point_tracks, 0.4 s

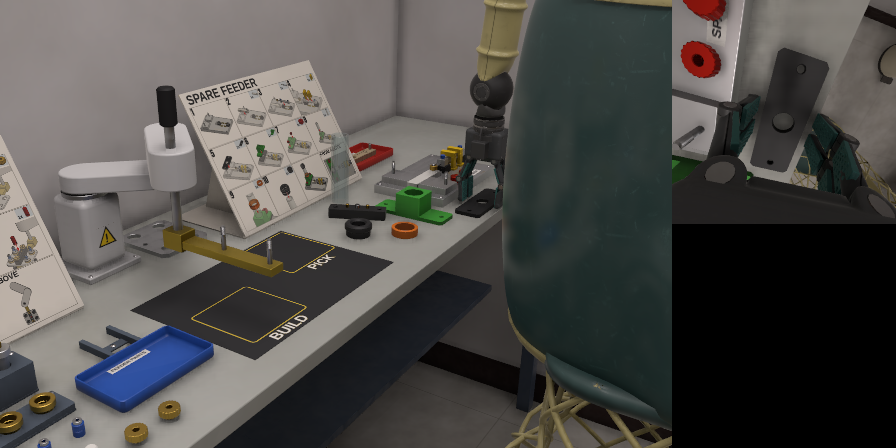R 316 -62 1646, 0 92 38, 83 21 -52, 70. Base. Camera 1449, 0 -92 -38
0: (486.5, 140.3, 1.600)
1: (463.2, 190.3, 1.669)
2: (502.1, 198.4, 1.622)
base: (0.000, 0.000, 0.000)

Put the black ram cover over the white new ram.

0: (486.1, 142.1, 1.601)
1: (462.8, 191.9, 1.671)
2: (501.6, 200.1, 1.624)
